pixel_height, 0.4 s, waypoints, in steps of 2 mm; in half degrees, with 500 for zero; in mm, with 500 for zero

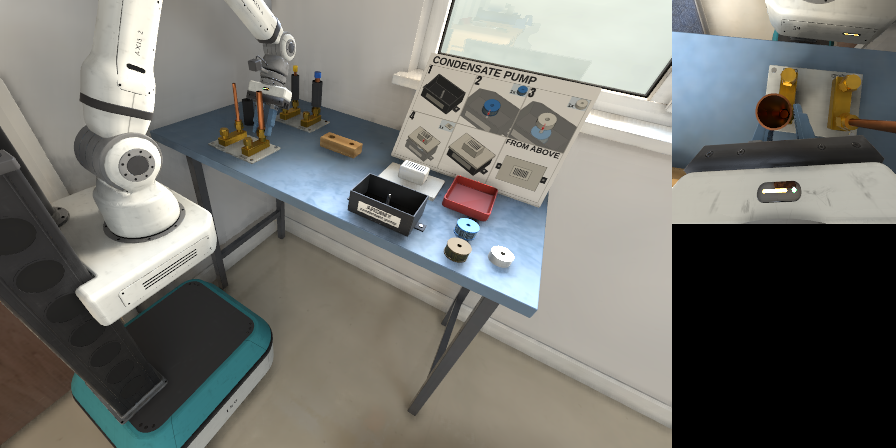R -175 367 819, -18 86 -47, -94 0 35, 27. Camera 1222, 6 64 76, 100 -9 0

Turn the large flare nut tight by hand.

R262130427500537500496
